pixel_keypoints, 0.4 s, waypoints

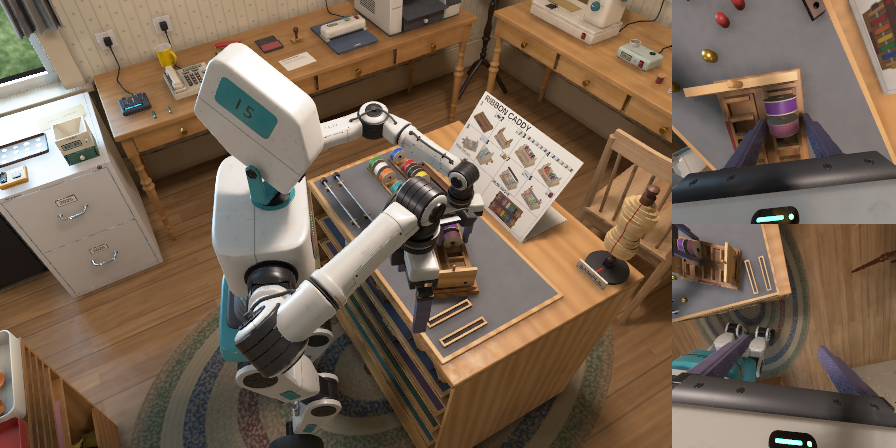R 144 136 932, 6 66 75, 11 74 -66, 128. L 349 45 1461, 6 66 75, 100 -9 0, 67. Base. Camera 1212, -6 -66 -75

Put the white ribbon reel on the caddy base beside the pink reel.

R578547500 L620458472632498474599502474 B500500500
